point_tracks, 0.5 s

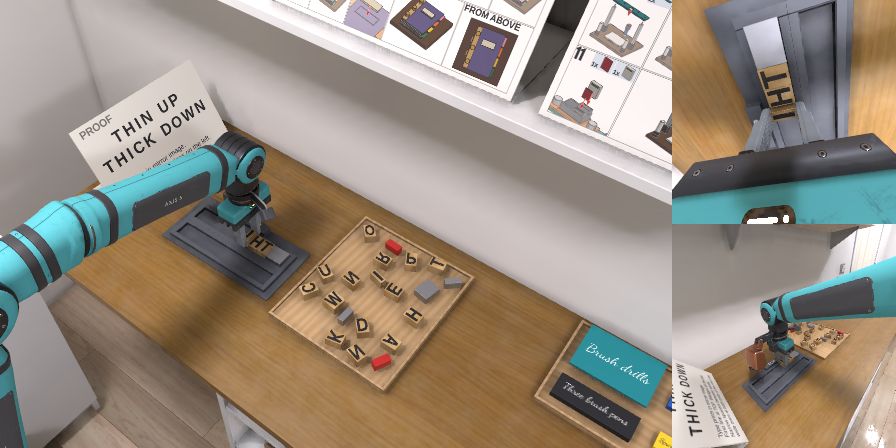R -187 23 1453, -1 66 75, -60 60 -54, 33. Base. Camera 1137, 1 -67 -75
0: (242.3, 194.6, 1.364)
1: (255.9, 226.0, 1.467)
2: (239.4, 241.1, 1.439)
base: (0.000, 0.000, 0.000)

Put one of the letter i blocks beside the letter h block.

0: (242.6, 196.6, 1.368)
1: (255.4, 228.5, 1.470)
2: (240.5, 242.2, 1.444)
